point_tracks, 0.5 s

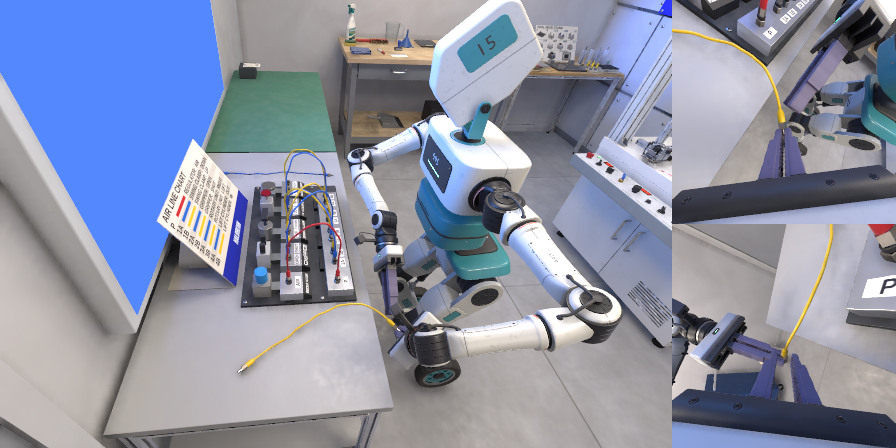R 151 234 926, 3 94 -34, -18 33 92, 24. L 173 288 904, -4 20 98, 69 -70 17, 4. Base. Camera 816, 6 -75 -65
0: (387.1, 265.7, 0.966)
1: (393.4, 308.3, 0.905)
2: (388.0, 309.9, 0.946)
10: (411.9, 337.2, 0.786)
11: (403.1, 327.9, 0.906)
12: (397.1, 334.9, 0.902)
base: (0.000, 0.000, 0.000)

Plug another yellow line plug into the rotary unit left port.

0: (388.0, 274.6, 0.956)
1: (392.8, 318.6, 0.906)
2: (390.3, 319.2, 0.925)
10: (412.2, 337.5, 0.786)
11: (402.7, 328.5, 0.906)
12: (397.6, 334.3, 0.902)
